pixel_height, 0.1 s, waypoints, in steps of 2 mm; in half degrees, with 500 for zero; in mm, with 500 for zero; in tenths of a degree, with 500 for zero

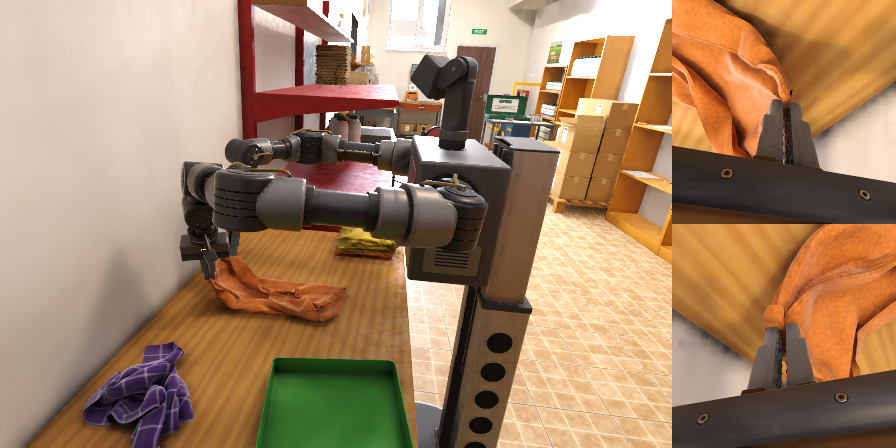R -285 508 1067, -10 97 -23, 87 -3 -49, 6. L -305 508 923, -4 96 29, -97 3 -22, 4. Base. Camera 1414, 2 36 93, 100 -4 0

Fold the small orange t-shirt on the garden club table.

R248238474499491492501 L228261474498508492496 B500500500
